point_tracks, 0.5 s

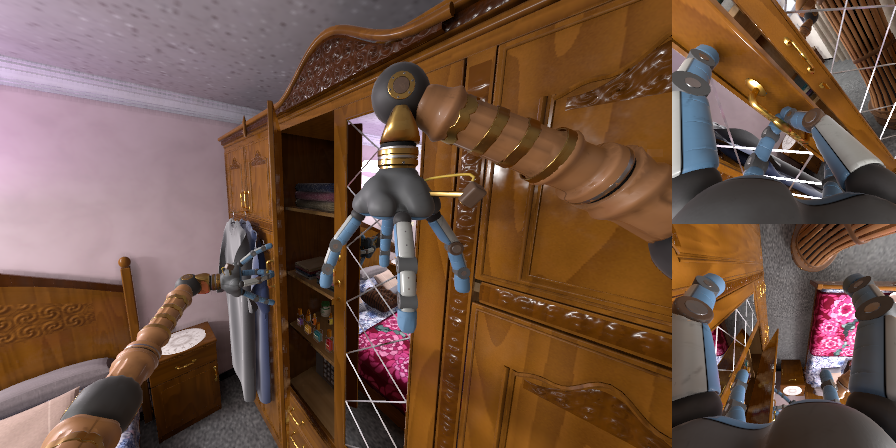R 93 93 379, 0 99 16, -100 -1 8, 195, tips 0 -110 179, 109 0 179, 0 109 179, -109 0 179. L -264 202 925, 92 -6 39, 39 14 -91, 0, tips 0 6 179, 116 0 177, 1 -6 177, -121 0 175. Camera 2020, 0 -99 -16
0: (394.4, 206.8, 0.360)
1: (459.5, 281.7, 0.370)
2: (326.5, 277.4, 0.388)
3: (0.000, -0.110, 0.179)
4: (0.109, 0.000, 0.179)
5: (0.000, 0.109, 0.179)
6: (-0.109, 0.000, 0.179)
10: (237.2, 277.8, 0.879)
11: (269.8, 274.1, 0.916)
12: (269.2, 272.4, 0.934)
13: (0.000, 0.006, 0.179)
14: (0.116, 0.000, 0.177)
15: (0.001, -0.006, 0.177)
16: (-0.121, 0.000, 0.175)

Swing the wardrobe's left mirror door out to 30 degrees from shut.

0: (394.4, 206.7, 0.359)
1: (459.6, 281.9, 0.369)
2: (326.4, 277.4, 0.387)
10: (235.6, 278.0, 0.876)
11: (269.3, 276.5, 0.891)
12: (267.1, 270.5, 0.954)
13: (0.000, 0.033, 0.178)
14: (0.144, 0.000, 0.160)
15: (0.000, -0.038, 0.179)
16: (-0.146, 0.000, 0.158)
